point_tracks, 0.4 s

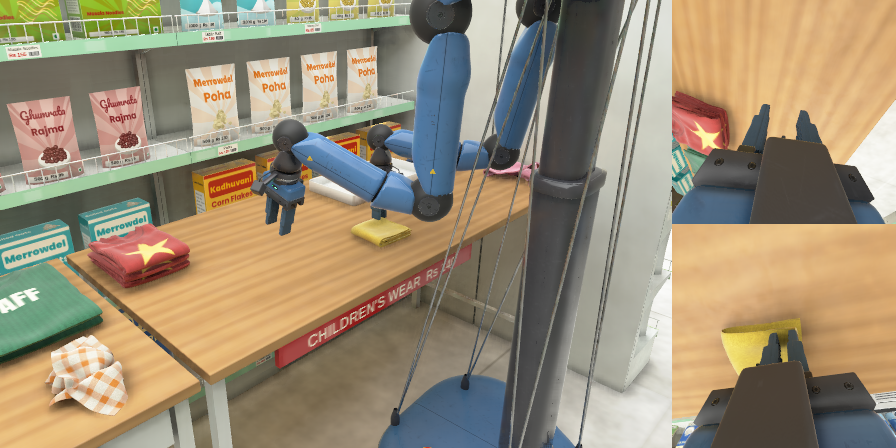R 125 -29 1609, 2 92 39, 74 -28 62, 14. L -134 0 1295, -17 81 55, 68 50 -53, 40. Base. Camera 1454, -1 -92 -40
0: (378.8, 173.1, 1.562)
1: (374.1, 214.3, 1.598)
2: (382.2, 211.2, 1.619)
10: (283.5, 178.4, 1.228)
11: (285.5, 229.4, 1.279)
12: (269.3, 216.3, 1.311)
base: (0.000, 0.000, 0.000)

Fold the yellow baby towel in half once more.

0: (381.4, 166.2, 1.550)
1: (375.3, 208.2, 1.584)
2: (385.3, 204.6, 1.610)
10: (283.5, 178.5, 1.228)
11: (285.5, 229.5, 1.279)
12: (269.3, 216.4, 1.310)
